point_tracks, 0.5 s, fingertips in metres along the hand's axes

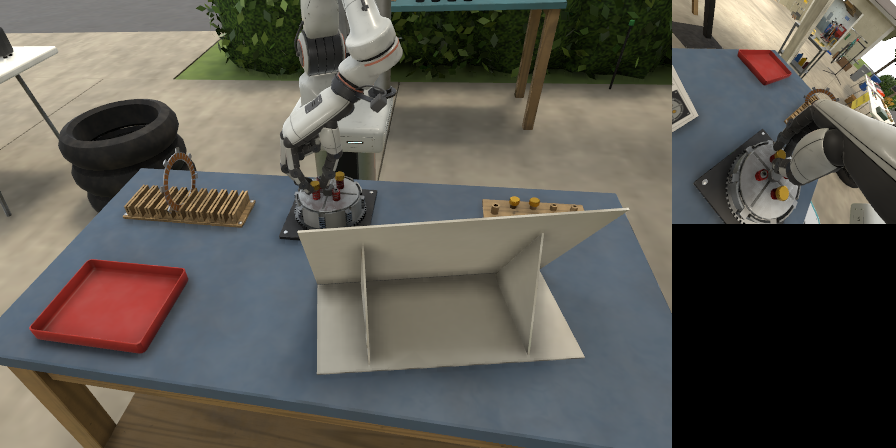R -43 -89 946, 7 76 64, -99 13 -5, 11, tips 22 50 177, 34 82 178, 9 82 177, -14 58 81, -31 58 73. Base. Camera 636, -7 -77 -64
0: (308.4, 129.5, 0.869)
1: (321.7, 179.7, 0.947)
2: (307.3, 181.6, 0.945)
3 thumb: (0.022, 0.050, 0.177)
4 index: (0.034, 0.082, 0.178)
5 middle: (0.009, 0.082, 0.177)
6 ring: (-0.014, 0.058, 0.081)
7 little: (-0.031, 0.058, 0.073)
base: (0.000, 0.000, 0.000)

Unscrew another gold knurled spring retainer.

0: (307.8, 129.3, 0.871)
1: (316.5, 178.0, 0.954)
2: (311.2, 182.9, 0.942)
3 thumb: (0.023, 0.064, 0.172)
4 index: (0.032, 0.075, 0.176)
5 middle: (0.008, 0.077, 0.176)
6 ring: (-0.015, 0.062, 0.079)
7 little: (-0.031, 0.059, 0.072)
